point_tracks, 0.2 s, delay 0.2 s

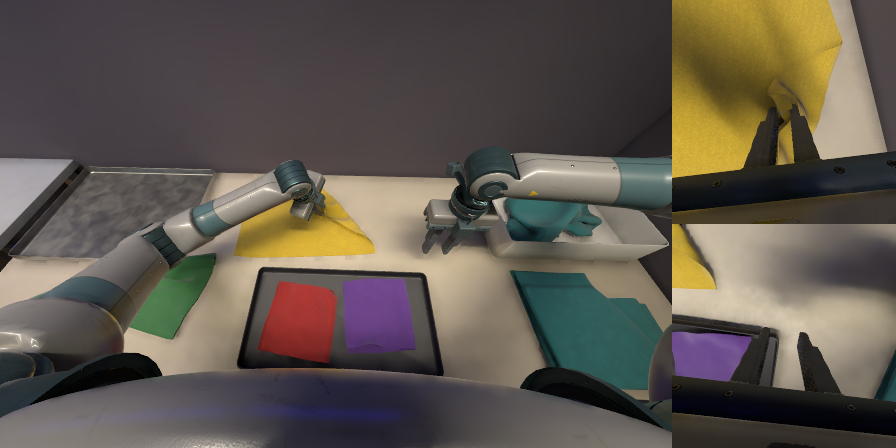R 256 62 618, 0 56 83, 100 4 -2, 39. L -53 -50 797, 17 20 97, 37 -92 12, 17. Base. Camera 661, 0 -57 -82
0: (454.0, 220.3, 0.519)
1: (423.1, 246.6, 0.618)
2: (446.4, 247.5, 0.617)
10: (309.1, 197.1, 0.682)
11: (321.1, 203.0, 0.800)
12: (316.9, 213.1, 0.795)
base: (0.000, 0.000, 0.000)

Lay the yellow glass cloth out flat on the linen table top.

10: (309.3, 195.0, 0.674)
11: (318.6, 208.0, 0.791)
12: (312.7, 219.7, 0.775)
